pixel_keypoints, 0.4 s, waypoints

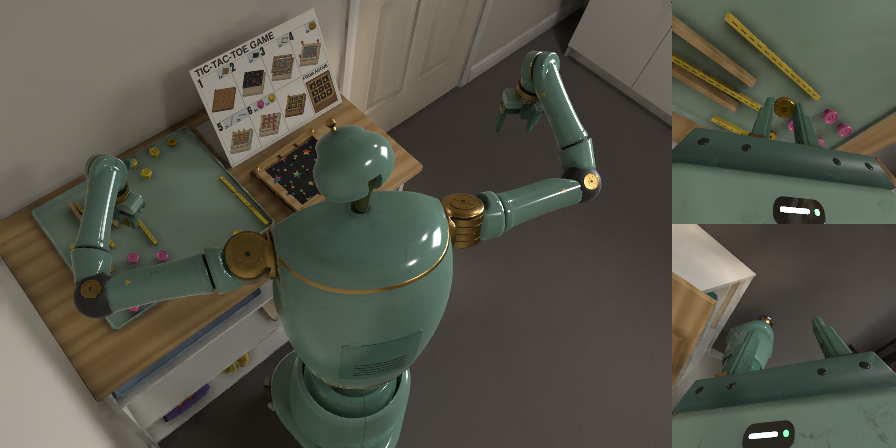R 474 -260 1584, -5 52 85, 100 -2 8, 75. L -527 -7 1508, -5 53 85, 93 34 -16, 26. Base. Camera 1386, 5 -53 -85

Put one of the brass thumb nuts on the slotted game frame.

R690306500658354500692353500 L325423525341464527326466520 B500500500
